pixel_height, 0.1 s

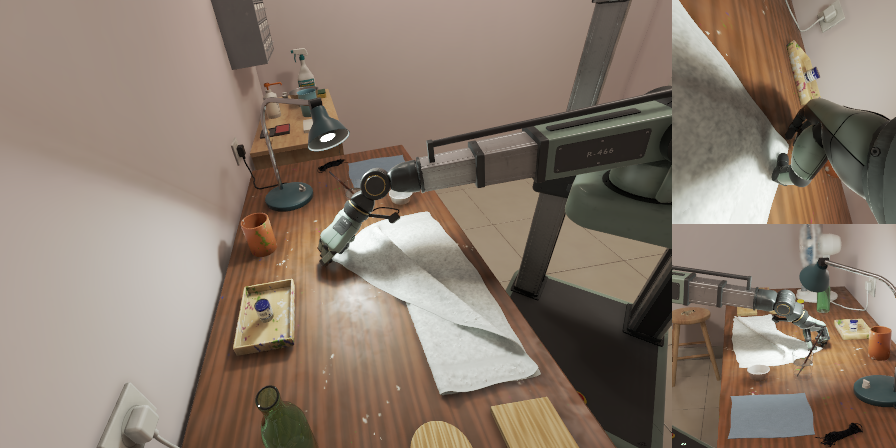R -87 568 637, -30 91 29, -69 0 -72, 14, tips 16 26 106, 17 67 107, 6 43 74, -10 40 66. Camera 567, -8 58 81, 99 14 0

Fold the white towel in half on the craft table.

R333257000500500500494t501504500i501495500m500500500r500500500
